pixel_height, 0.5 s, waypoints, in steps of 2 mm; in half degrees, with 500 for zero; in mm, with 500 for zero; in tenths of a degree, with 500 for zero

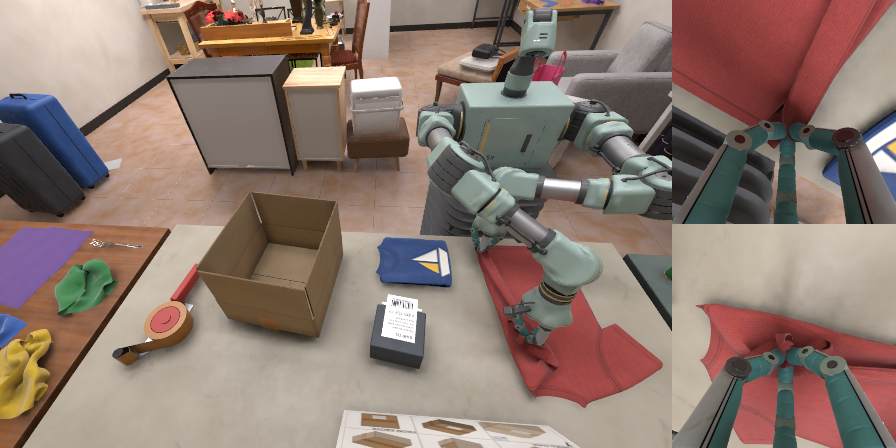R 409 717 309, -1 99 -14, 34 13 93, 2, tips 0 -7 147, 9 6 146, -7 6 146. L 395 724 594, 0 100 0, -50 0 -87, 4, tips 0 15 144, 8 0 145, -7 1 146. Base. Camera 1561, -5 71 70, 100 7 0

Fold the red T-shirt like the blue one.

R530337416500500500532t500528480i469480472m531480472 L482246415500500500521t500481489i467514473m532514471 B500500500
